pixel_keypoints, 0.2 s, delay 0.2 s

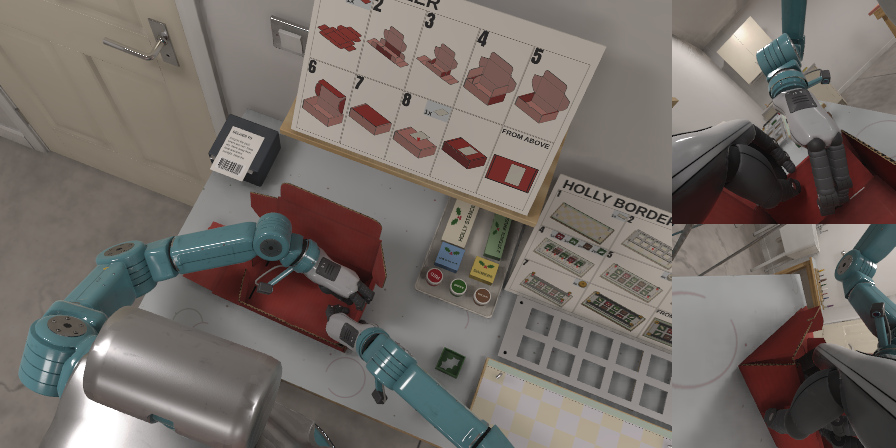R 34 194 1427, 20 -12 97, -92 -36 15, 24, tips 16 29 124, 21 68 126, 4 67 125. L 35 152 1389, 35 49 80, -85 -20 49, 9, tips 15 -35 124, 21 -59 125, 4 -58 125. Base. Camera 2281, 0 -39 -92

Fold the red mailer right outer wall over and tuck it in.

R508667501531650501509637501t499498501i500499499m500499500 L497579514511615513520620516t500500500i499509497m500492505 B500500500
